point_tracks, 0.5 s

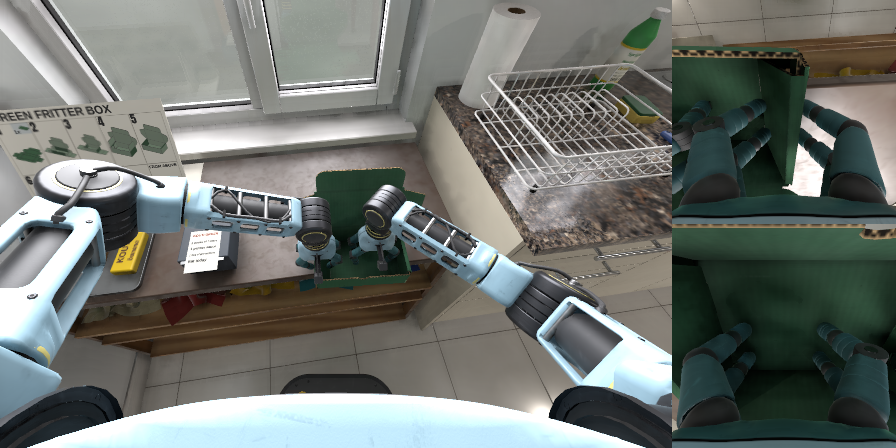R 94 79 718, 0 50 86, -100 7 -4, 68, tips 19 -41 131, 19 42 131, -19 42 131, -19 -42 131. L -44 89 691, -1 43 90, -100 7 -4, 30, tips 19 21 130, 19 -26 130, -19 -23 130, -19 19 129. Base. Head 0 56. Camera 1398, 0 -56 -83
0: (376.6, 231.0, 0.614)
1: (386.6, 251.3, 0.719)
2: (354.1, 253.7, 0.716)
3: (0.019, -0.041, 0.131)
4: (0.019, 0.042, 0.131)
5: (-0.019, 0.042, 0.131)
6: (-0.019, -0.042, 0.131)
10: (315.3, 240.2, 0.583)
11: (308.2, 258.4, 0.691)
12: (327.8, 257.0, 0.692)
13: (0.019, 0.021, 0.130)
14: (0.019, -0.026, 0.130)
15: (-0.019, -0.023, 0.130)
16: (-0.019, 0.019, 0.129)
base: (0.000, 0.000, 0.000)
head: (0.000, 0.979)

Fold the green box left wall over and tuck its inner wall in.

0: (376.4, 233.4, 0.620)
1: (386.8, 252.9, 0.726)
2: (353.7, 255.1, 0.723)
3: (0.019, -0.042, 0.132)
4: (0.019, 0.044, 0.132)
10: (313.6, 240.4, 0.587)
11: (306.5, 258.4, 0.694)
12: (326.4, 257.1, 0.696)
13: (0.019, 0.018, 0.131)
14: (0.019, -0.028, 0.131)
15: (-0.019, -0.025, 0.131)
16: (-0.019, 0.024, 0.131)
